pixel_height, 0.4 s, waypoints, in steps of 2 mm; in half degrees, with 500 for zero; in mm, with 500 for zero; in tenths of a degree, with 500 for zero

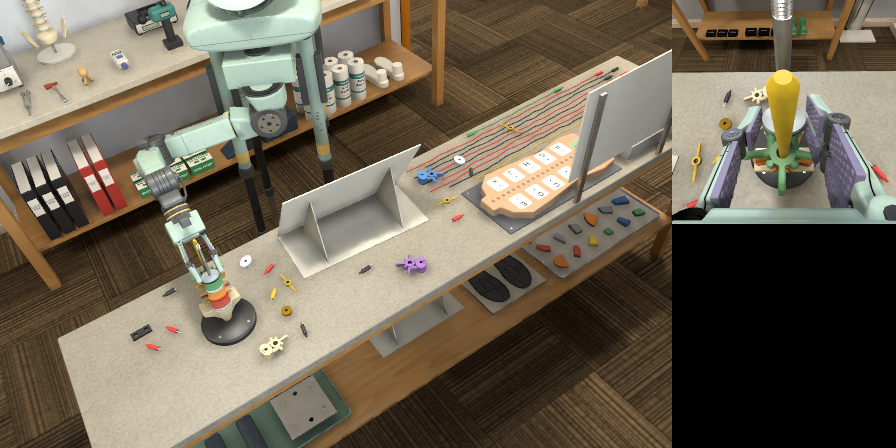R -435 1069 923, 40 64 -65, -86 1 -52, 44. Base. Camera 2039, -8 71 70, 99 11 0

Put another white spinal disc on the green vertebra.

R207270485500500500511
